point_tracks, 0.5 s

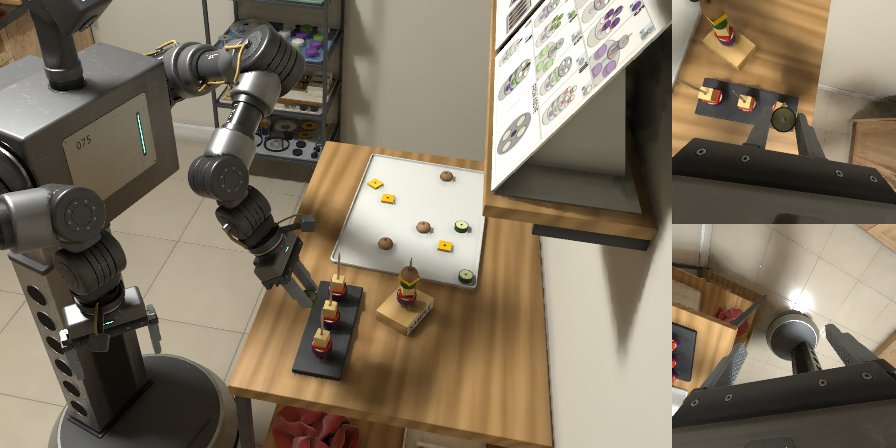R -346 212 1036, -3 77 63, -89 27 -36, 110. L -53 131 1218, 51 73 45, -21 62 -76, 33. Base. Camera 1053, 3 -77 -63
0: (102.1, 304.3, 0.959)
1: (157.8, 343.0, 1.059)
2: (74.8, 370.8, 1.012)
10: (270.8, 247.0, 1.164)
11: (303.0, 302.8, 1.198)
12: (309.9, 283.1, 1.238)
base: (0.000, 0.000, 0.000)

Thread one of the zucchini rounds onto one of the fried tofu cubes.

0: (102.5, 304.1, 0.960)
1: (158.1, 342.9, 1.059)
2: (75.1, 370.6, 1.012)
10: (285.2, 251.7, 1.163)
11: (319.0, 301.0, 1.210)
12: (321.4, 293.5, 1.225)
